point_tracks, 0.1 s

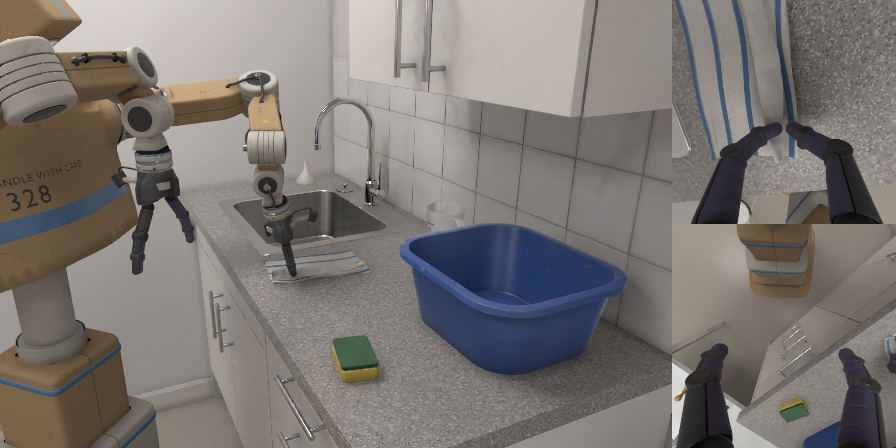R -302 46 983, 1 94 34, 35 -32 88, 126, tips 0 -74 146, 0 74 147. L -103 104 1300, 17 85 49, 21 46 -86, 3, tips 0 10 146, 0 -10 146. Camera 567, -1 -94 -34
0: (156.2, 183.3, 0.942)
1: (136.9, 264.6, 0.919)
2: (188.6, 234.8, 1.047)
3: (0.000, -0.074, 0.146)
4: (0.000, 0.074, 0.147)
10: (279.6, 223.8, 1.241)
11: (291.7, 270.1, 1.290)
12: (290.3, 264.8, 1.310)
13: (0.000, 0.010, 0.146)
14: (0.000, -0.010, 0.146)

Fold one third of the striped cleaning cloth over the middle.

0: (156.3, 183.3, 0.943)
1: (137.0, 264.6, 0.919)
2: (188.7, 234.8, 1.047)
10: (277.7, 226.2, 1.244)
11: (290.4, 272.3, 1.292)
12: (288.9, 266.9, 1.313)
13: (0.000, 0.011, 0.146)
14: (0.000, -0.010, 0.147)
